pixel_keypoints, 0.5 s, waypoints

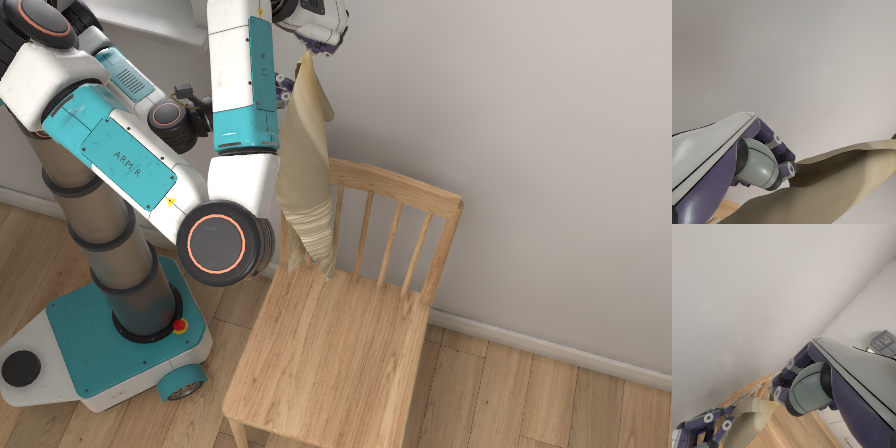R -30 -264 1045, -8 31 95, 98 -12 13, 0, tips 16 41 122, 23 49 119, 7 48 123, -8 29 64, -17 31 57. L -64 -219 1217, 94 19 -28, -32 80 -51, 0, tips 16 -40 123, 23 -52 120, 8 -50 124, -8 -28 64, -17 -31 56. Camera 2142, 3 -48 -88

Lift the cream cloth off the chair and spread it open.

R488155502477232502490230502t501517491i498494498m498490494r500500499l500500501 L397289499459312499463299499t502478490i498508497m496512493r500500499l500500501
